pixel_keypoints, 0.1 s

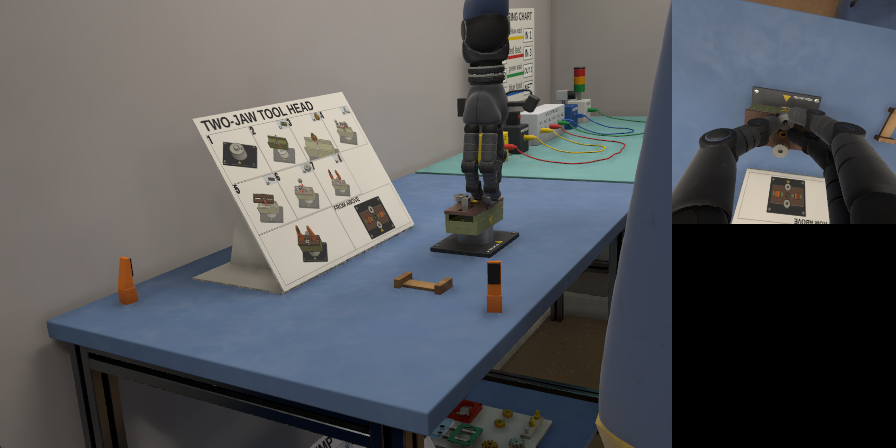R 262 -64 1269, 7 97 25, -47 25 -85, 8, tips 0 -16 176, 15 14 177, -15 14 177. Camera 1233, -7 -97 -25

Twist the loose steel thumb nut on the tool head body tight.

R650341499655444495647448503t500503499i500499500m500499500
